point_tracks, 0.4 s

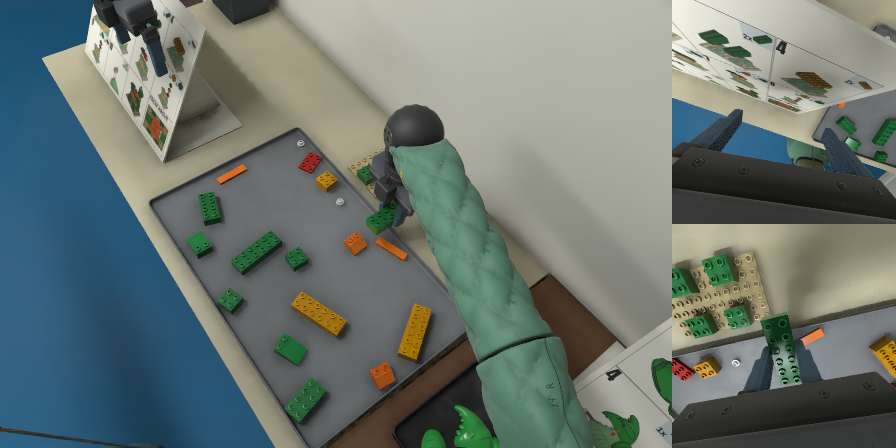R 103 -21 898, -6 54 84, 59 70 -40, 30. L -353 -312 883, -5 53 84, 70 62 -35, 110. Camera 1594, 5 -53 -84
0: (402.3, 170.8, 0.797)
1: (382.3, 202.2, 0.908)
2: (399.6, 221.0, 0.888)
10: (119.2, -11.2, 0.781)
11: (161.2, 69.2, 0.860)
12: (120.8, 33.7, 0.905)

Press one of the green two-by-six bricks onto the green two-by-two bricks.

0: (413.4, 132.6, 0.845)
1: (395.3, 168.4, 0.954)
2: (408.9, 182.0, 0.938)
